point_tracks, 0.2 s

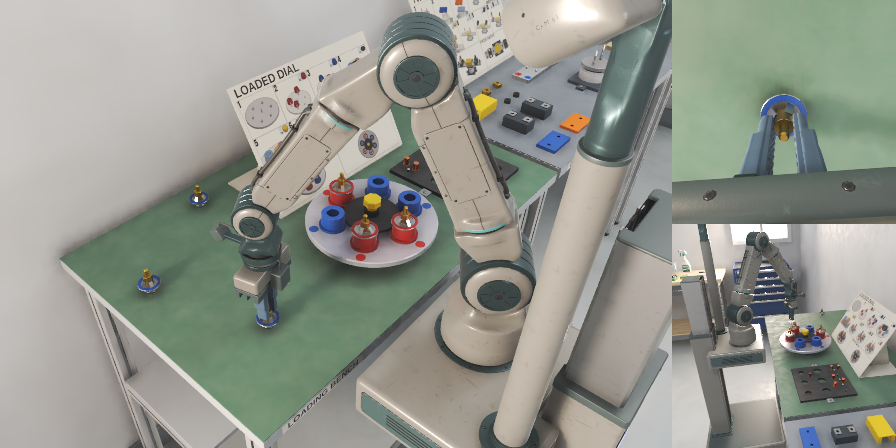R -124 152 1123, 0 77 64, 44 -58 69, 16. Base. Camera 885, 0 -76 -64
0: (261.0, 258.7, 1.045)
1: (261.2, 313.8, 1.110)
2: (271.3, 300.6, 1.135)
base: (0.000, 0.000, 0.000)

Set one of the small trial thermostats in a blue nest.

0: (260.8, 255.9, 1.042)
1: (263.3, 308.3, 1.112)
2: (269.0, 300.9, 1.126)
